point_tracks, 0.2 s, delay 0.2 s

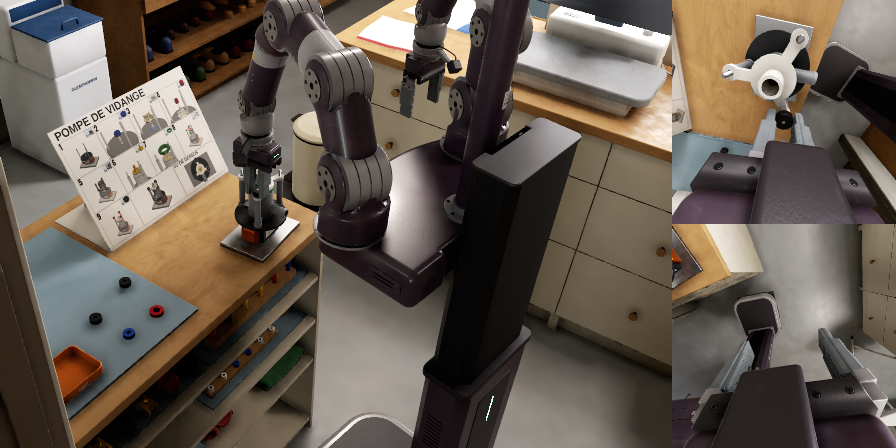R 195 -280 1743, -6 78 62, 67 -43 61, 94. L -175 -77 1668, -6 78 62, 87 34 -34, 24. Base. Camera 1159, 6 -78 -62
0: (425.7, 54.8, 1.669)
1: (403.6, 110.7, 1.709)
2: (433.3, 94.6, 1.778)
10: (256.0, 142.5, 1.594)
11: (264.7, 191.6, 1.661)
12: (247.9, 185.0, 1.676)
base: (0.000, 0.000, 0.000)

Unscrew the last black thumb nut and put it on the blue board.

0: (425.8, 54.8, 1.669)
1: (403.6, 110.7, 1.709)
2: (433.3, 94.5, 1.778)
10: (257.4, 142.8, 1.593)
11: (261.8, 187.8, 1.671)
12: (253.0, 189.5, 1.664)
